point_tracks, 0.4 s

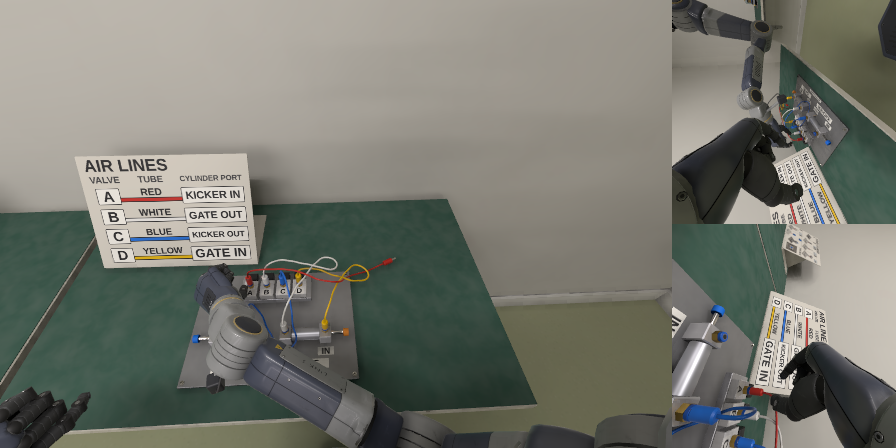R -220 133 647, 15 -8 99, -93 -34 12, 14, tips 15 26 125, 15 68 126, 6 44 72, -10 41 64, -22 40 59. L -391 247 413, -8 -16 98, -100 7 -7, 41, tips 16 -8 124, 15 -85 125, 6 -44 74, -10 -40 66, -21 -39 60. Base. Camera 696, 0 -68 -74
0: (199.9, 303.8, 0.529)
1: (240.1, 287.5, 0.645)
2: (225.9, 281.7, 0.649)
3: (0.015, 0.026, 0.125)
4: (0.015, 0.068, 0.126)
5: (0.006, 0.044, 0.072)
6: (-0.010, 0.041, 0.064)
7: (-0.022, 0.040, 0.059)
10: (-54.2, 494.5, 0.295)
11: (26.4, 405.5, 0.411)
12: (73.7, 400.6, 0.415)
13: (0.016, -0.008, 0.124)
14: (0.015, -0.085, 0.125)
15: (0.006, -0.044, 0.074)
16: (-0.010, -0.040, 0.066)
17: (-0.021, -0.039, 0.060)
base: (0.000, 0.000, 0.000)

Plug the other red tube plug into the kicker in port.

0: (194.5, 302.4, 0.476)
1: (238.9, 290.1, 0.592)
2: (225.1, 280.9, 0.596)
3: (0.015, 0.027, 0.125)
4: (0.015, 0.068, 0.125)
5: (0.006, 0.044, 0.074)
6: (-0.010, 0.040, 0.066)
7: (-0.021, 0.039, 0.060)
10: (-54.0, 494.2, 0.295)
11: (26.5, 405.3, 0.411)
12: (73.8, 400.5, 0.415)
13: (0.015, -0.008, 0.124)
16: (-0.010, -0.040, 0.065)
